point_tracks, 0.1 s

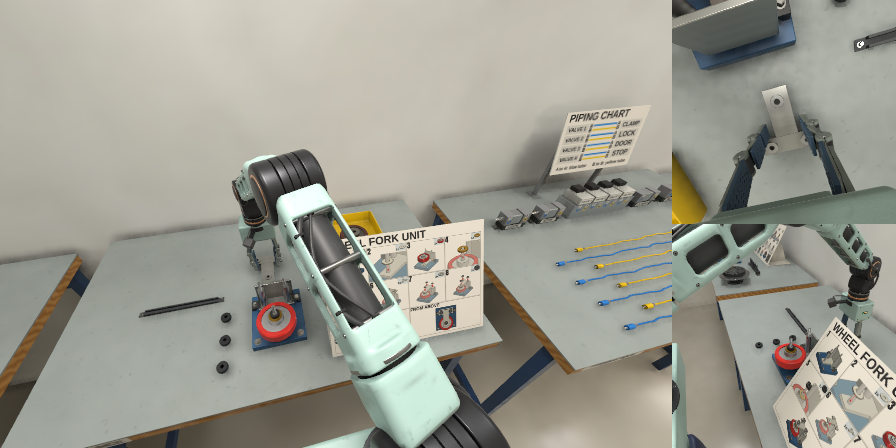R -226 123 894, 0 75 66, -97 15 -17, 55. Base. Camera 715, 0 -75 -66
0: (258.7, 233.9, 0.815)
1: (277.0, 258.8, 0.900)
2: (253.6, 262.8, 0.888)
base: (0.000, 0.000, 0.000)

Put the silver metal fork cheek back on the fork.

0: (259.2, 236.0, 0.820)
1: (277.3, 260.6, 0.906)
2: (254.0, 264.5, 0.893)
